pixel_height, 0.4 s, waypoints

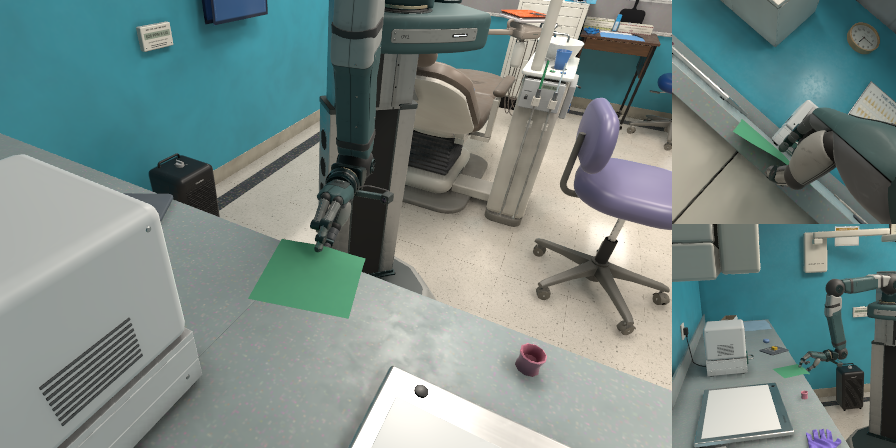R -6 448 568, -25 65 -72, -21 -76 -61, 15, tips 15 26 124, 15 68 125, 6 44 74. Camera 450, 2 58 82, 100 -4 0

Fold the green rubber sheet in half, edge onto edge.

R320248002500500500498t500503500i500498500m500500500
